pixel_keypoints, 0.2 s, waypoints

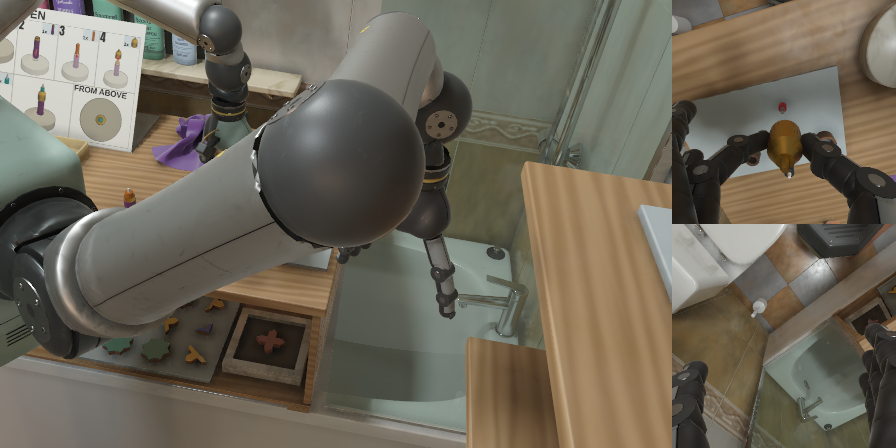R 79 63 815, -10 79 61, -74 -47 49, 126, tips 0 -75 145, 23 74 147, 0 74 147, -23 74 147. L -203 -78 1230, -10 79 61, -89 -35 31, 21, tips 0 21 144, 23 -78 145, 0 -18 146, -23 -78 145. Base. Camera 863, 10 -79 -61

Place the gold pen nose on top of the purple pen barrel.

R578458500609619500518531500 L379349496373430493386434499t500484494i500500500m500522490r500500500 B500500500
